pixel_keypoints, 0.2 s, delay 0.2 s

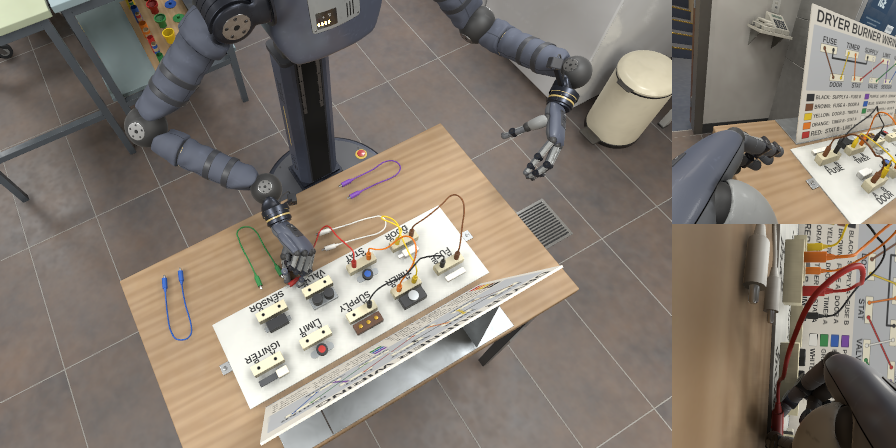R -100 131 1196, -19 96 19, 90 25 -37, 6, tips 14 32 124, 16 62 126, 7 44 69, -9 41 61, -21 40 55. L 421 -165 1183, -74 52 43, -27 -81 53, 96, tips 15 12 123, 21 -106 124, 4 -106 125, -13 -107 122, -28 -104 102. Camera 1131, -4 -46 -89

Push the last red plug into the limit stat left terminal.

R466509501453580500461583502t500505500i500495500m500500506r500499505l500499505 L727346500
